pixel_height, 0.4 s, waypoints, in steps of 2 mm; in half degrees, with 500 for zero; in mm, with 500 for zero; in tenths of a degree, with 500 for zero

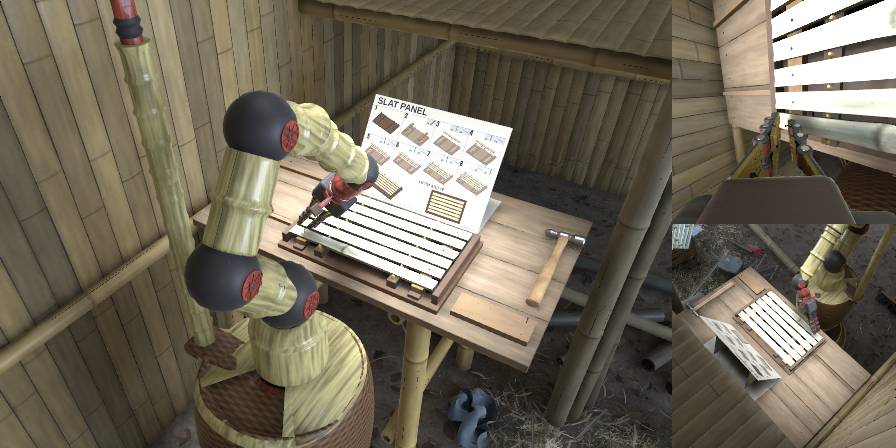R -83 838 1117, -46 79 41, 67 61 -43, 12. Base. Camera 1713, -1 61 80, 100 2 0

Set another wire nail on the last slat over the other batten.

R330217452497500496503 B500500500
